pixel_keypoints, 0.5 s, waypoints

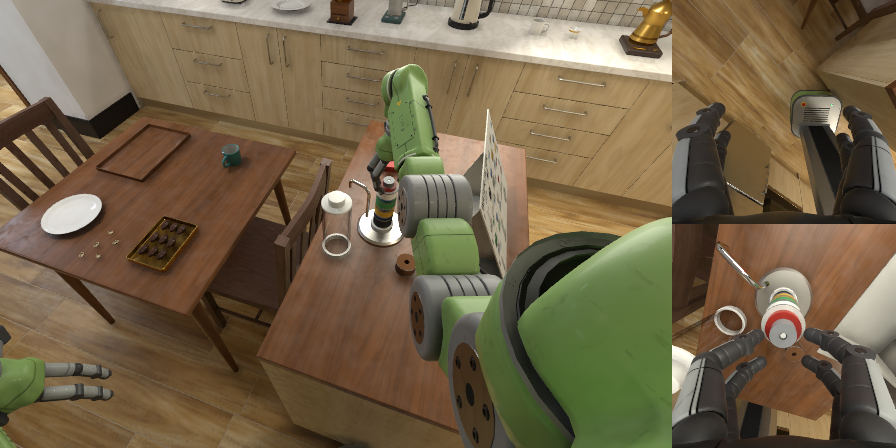R 144 -103 860, 1 70 72, 99 -13 11, 43, tips 18 -29 146, 18 30 146, -18 29 146, -18 -30 146. L -452 293 530, 0 64 77, 88 -36 30, 126, tips 18 74 147, 18 -74 147, -18 -74 147, -18 74 147. Base. Head -28 50. Camera 796, 0 -64 -77

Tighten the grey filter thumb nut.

R559378500545439501563436499t500511500i500489500m500489500r500511500 L160742500 B500500500 E501500
